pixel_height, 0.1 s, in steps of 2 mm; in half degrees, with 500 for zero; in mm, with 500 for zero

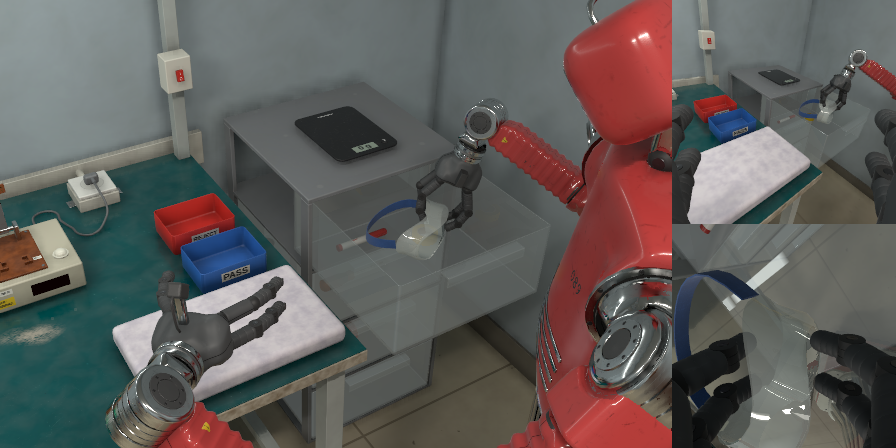R 227 976 1387, -34 94 -6, 94 33 -8, 38, tips 18 -27 146, 18 27 146, -18 31 146, -18 -26 146. L -134 703 814, 21 15 97, 98 -11 -19, 126, tips 18 74 147, 18 -74 147, -18 -74 147, -18 74 147. Camera 1779, 1 59 81, 100 -2 0

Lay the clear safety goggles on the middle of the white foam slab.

R434191426499500500485t500513496i500480493m500479494r500520494 L221293538
